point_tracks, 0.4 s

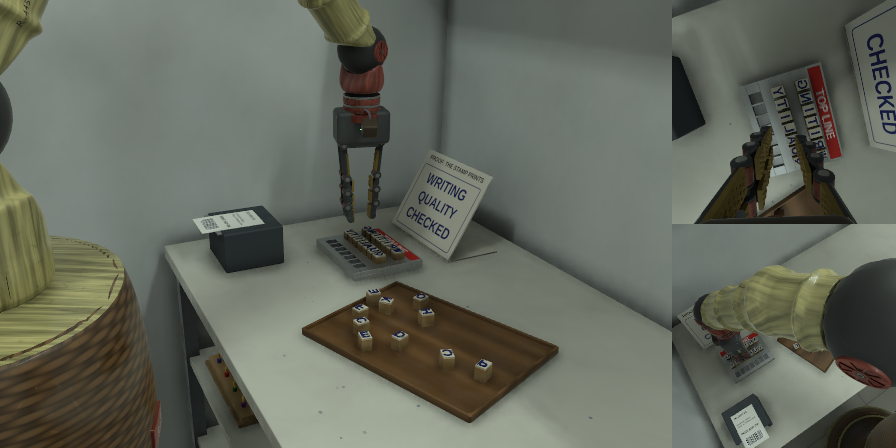R 44 -30 1236, 0 93 37, 98 -7 16, 28. Base. Camera 531, 0 -93 -37
0: (360.1, 141.4, 1.192)
1: (346.1, 207.2, 1.232)
2: (372.4, 205.5, 1.240)
base: (0.000, 0.000, 0.000)

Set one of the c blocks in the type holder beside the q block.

0: (380.6, 151.7, 1.102)
1: (364.6, 220.2, 1.151)
2: (393.1, 222.9, 1.139)
